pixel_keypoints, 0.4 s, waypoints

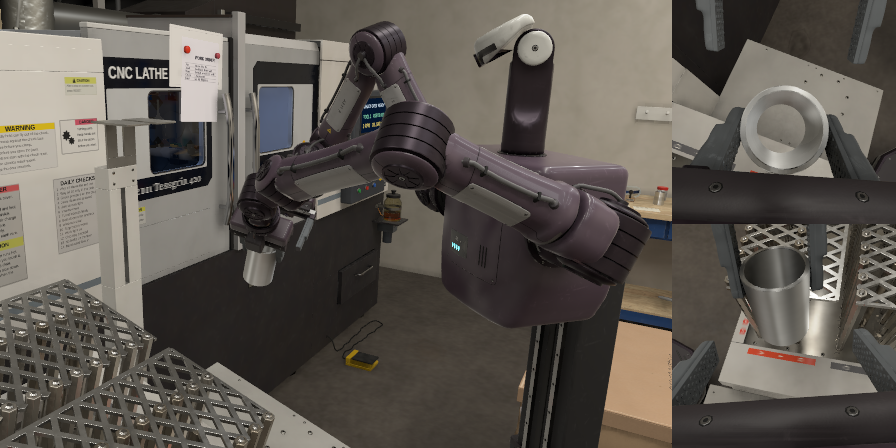R -135 25 1273, -32 83 -46, -95 -31 10, 110. L -148 53 1205, -8 48 87, 94 32 -9, 62. Camera 1656, 4 -97 -25

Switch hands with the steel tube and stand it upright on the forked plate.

R457453499467533499410505496 L429493505447544505414527505
